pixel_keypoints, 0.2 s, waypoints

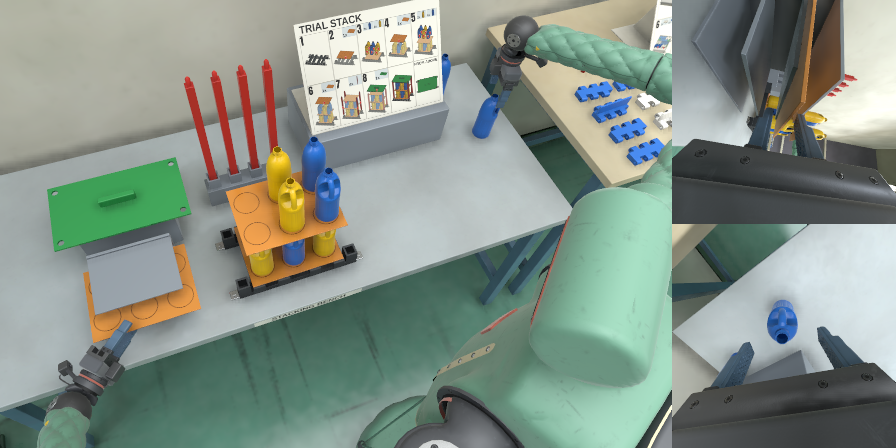R 481 -394 1558, -4 53 85, 4 85 -53, 90. L -484 245 1217, 41 -76 50, 4 -53 -85, 30. Base. Camera 1997, 4 -53 -85

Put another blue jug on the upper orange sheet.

R670262512655303498658315525 L260724501290649500296660500 B500500500
